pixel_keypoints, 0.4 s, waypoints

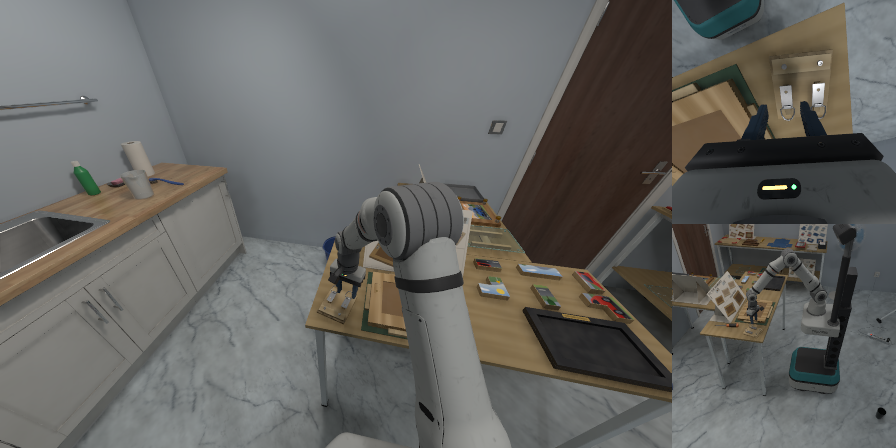R 39 240 795, 0 83 55, -90 -25 37, 46. Base. Camera 1531, 0 -83 -55

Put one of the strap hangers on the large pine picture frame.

R508563508517605505497593510 B500500500
